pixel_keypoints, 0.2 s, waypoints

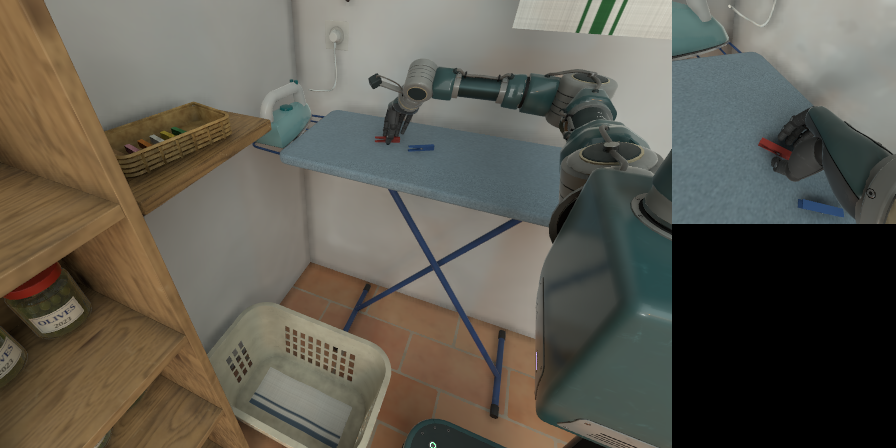R 152 -254 982, -18 74 65, 5 -65 76, 28, tips 15 25 124, 21 68 126, 4 68 125, -12 69 122, -28 71 110. Camera 1320, 0 -78 -63

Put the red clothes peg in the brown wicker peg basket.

R563307499552373502550364496t500505500i500494500m500496500r500495500l500495500
